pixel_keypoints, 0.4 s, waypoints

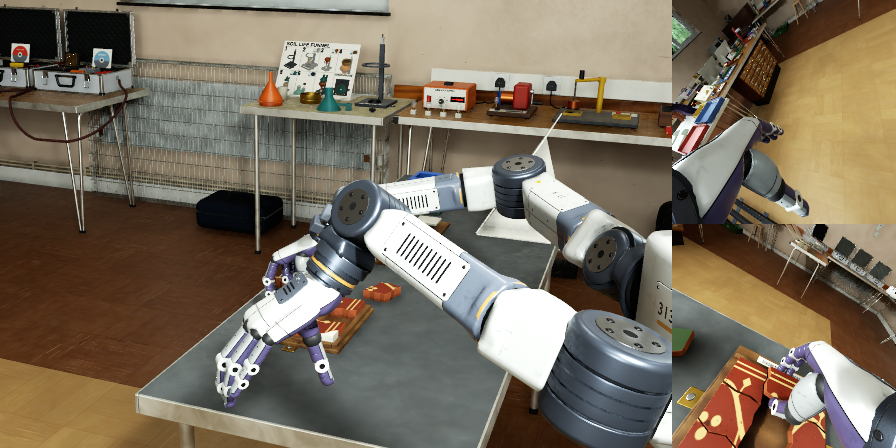R -95 148 1642, -9 99 13, -92 -13 36, 38, tips 15 20 124, 24 73 125, 6 74 125, -10 43 56, -22 42 51. L -68 183 972, -2 95 30, 96 -7 26, 96, tips 15 12 123, 21 -106 124, 4 -106 125, -13 -107 122, -28 -104 102. Base. Camera 688, 2 -95 -30

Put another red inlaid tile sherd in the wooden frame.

R456527502461620503441614500t502521495i499490498m499489497r500500500l501500500 L441590500 B500500500
